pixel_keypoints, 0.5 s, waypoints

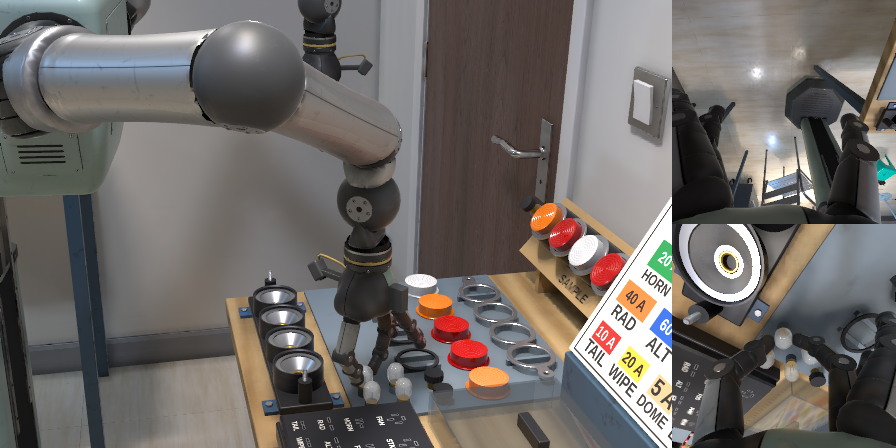R 39 187 1173, 0 93 37, 61 -29 74, 17, tips 0 -19 144, 23 95 134, 0 16 146, -23 95 136. L -31 -171 1658, -1 93 37, 11 37 -92, 126, tips 0 76 145, 23 -100 131, 0 -74 147, -23 -100 131. Base. Camera 646, 1 -93 -37

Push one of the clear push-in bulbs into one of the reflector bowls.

R531556492524688496534678487t500502499i500496503m500497499r500500500 L483263500486377500479345500t500500500i500497497r500497497 B500500500
